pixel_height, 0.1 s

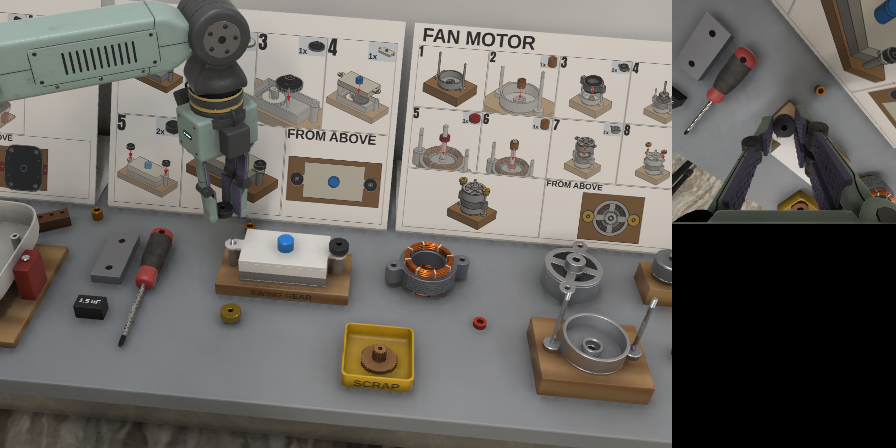R -122 586 772, 0 100 1, 77 0 64, 24. Camera 686, 3 62 78, 100 -5 0

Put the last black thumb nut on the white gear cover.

R230218093500442499495
